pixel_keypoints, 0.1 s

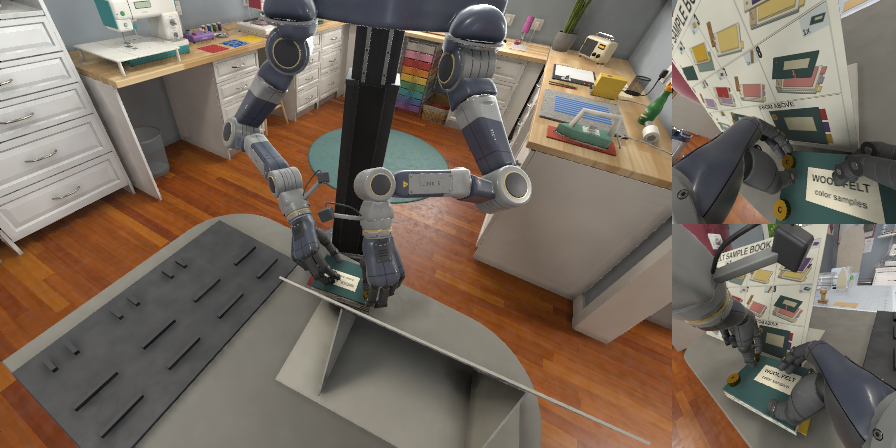R -2 101 703, 63 70 35, -18 57 -81, 46, tips 16 17 124, 24 77 125, 7 80 126, -10 40 66, -21 39 59. L 72 152 656, -8 72 69, -24 -68 69, 22, tips 15 -27 125, 24 -64 126, 6 -64 126, -10 -40 66, -21 -39 60. Base. Camera 597, 7 -72 -69

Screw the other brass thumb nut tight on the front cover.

R464516512501551521495587507t490488499i500500500m497506501r500500500l500500500 L542550503530594499534614506t501495498i499502499m500501498r500500500l500500500 B500500500
